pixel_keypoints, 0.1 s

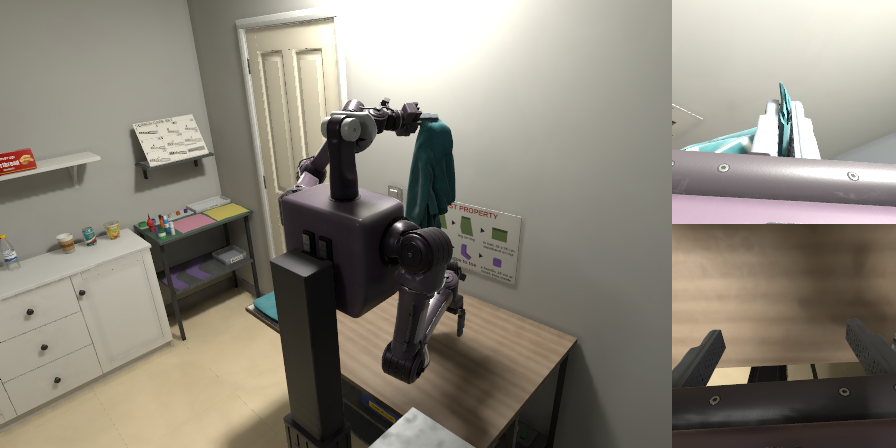R 346 325 1416, 7 92 39, 70 23 -67, 110. L 320 -346 1444, 94 -10 32, 23 -49 -84, 8. Base. Camera 1100, -7 -92 -39

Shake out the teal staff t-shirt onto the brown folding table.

R606601501589637501623660501 L563383525595378527593383521 B500499500
